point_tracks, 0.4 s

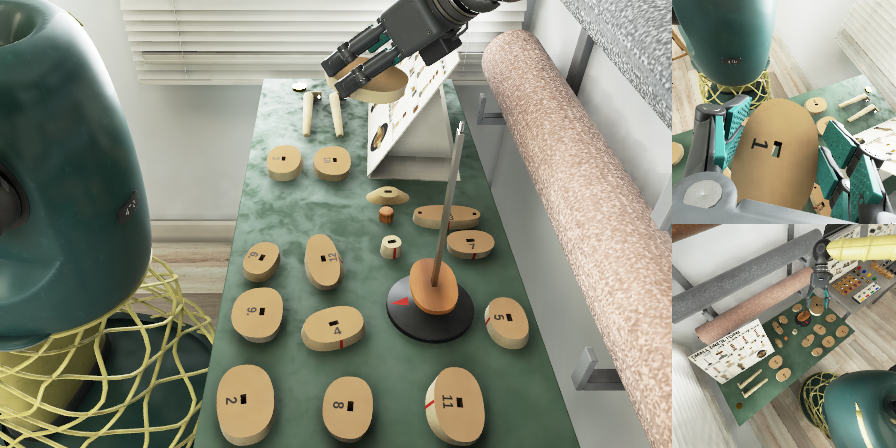R 31 -203 706, -57 23 79, 61 -52 60, 76. Base. Camera 698, 1 -75 -66
0: (426.8, 12.4, 0.611)
1: (336.7, 75.9, 0.677)
2: (381.2, 49.3, 0.734)
base: (0.000, 0.000, 0.000)

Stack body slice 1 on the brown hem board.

0: (450.9, 13.5, 0.568)
1: (362.7, 68.9, 0.657)
2: (417.3, 51.1, 0.694)
